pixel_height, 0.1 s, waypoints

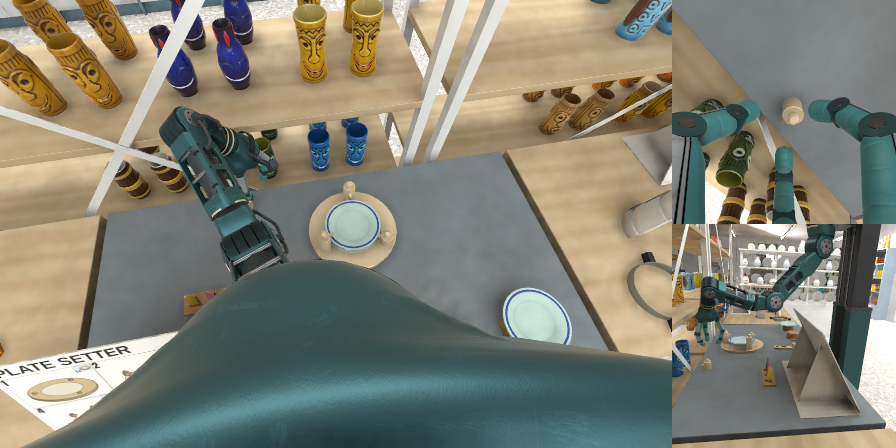R -219 659 448, 1 100 0, -80 0 -60, 51, tips 0 -34 153, 29 17 152, -30 17 153. Base. Camera 775, 0 89 45, 100 0 0

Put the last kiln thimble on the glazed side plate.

R239190082501490501501t500500500i500500500m500500500
